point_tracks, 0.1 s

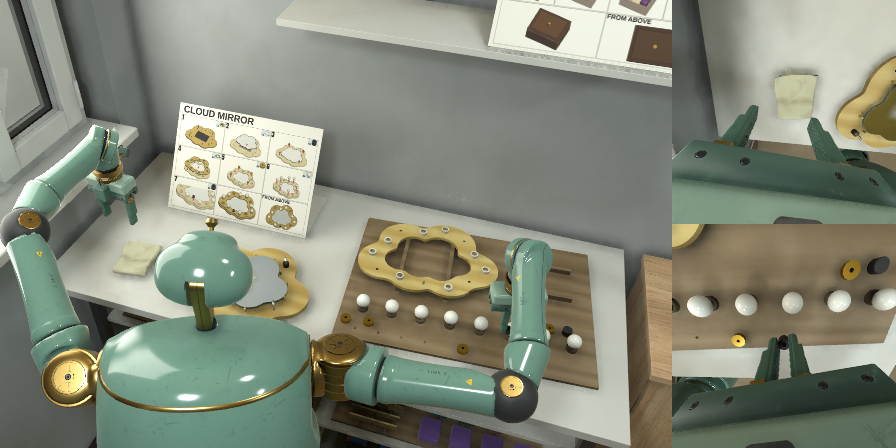R 382 227 1403, -1 76 65, 100 4 -3, 14. L -539 -23 1589, -2 76 65, 92 27 -30, 70. Base. Camera 1163, 2 -76 -65
0: (518.8, 288.1, 1.326)
1: (500.3, 325.7, 1.404)
2: (515.9, 326.4, 1.403)
10: (108.6, 174.9, 1.511)
11: (133.7, 218.7, 1.576)
12: (104.4, 209.1, 1.602)
base: (0.000, 0.000, 0.000)

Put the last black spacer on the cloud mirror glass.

0: (494.0, 283.9, 1.334)
1: (479.7, 321.8, 1.411)
2: (488.9, 321.8, 1.412)
10: (108.6, 174.9, 1.512)
11: (133.7, 218.7, 1.576)
12: (104.4, 209.1, 1.603)
